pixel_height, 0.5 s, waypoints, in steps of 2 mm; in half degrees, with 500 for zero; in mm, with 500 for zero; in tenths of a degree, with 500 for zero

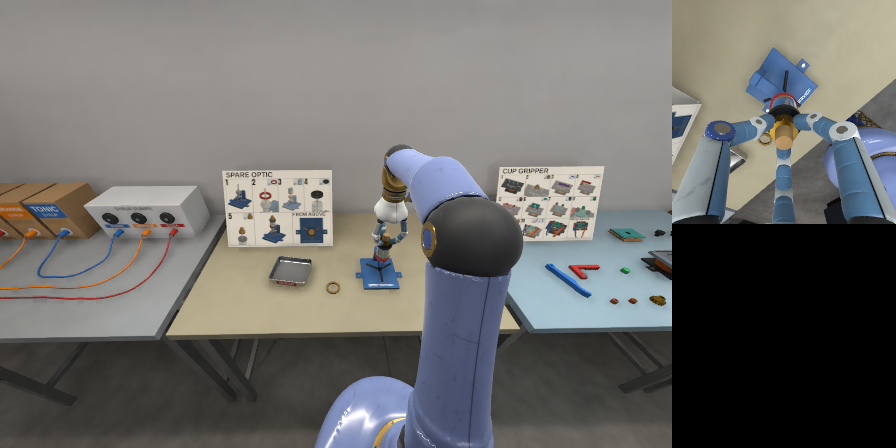R 152 466 509, 0 100 0, 16 0 -99, 25, tips 0 -20 145, 17 10 146, -18 10 145. Base. Camera 1492, 0 63 78, 100 0 0

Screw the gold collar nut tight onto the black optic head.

R384238512500493500503t500497500i501500500m499500500 B500500500
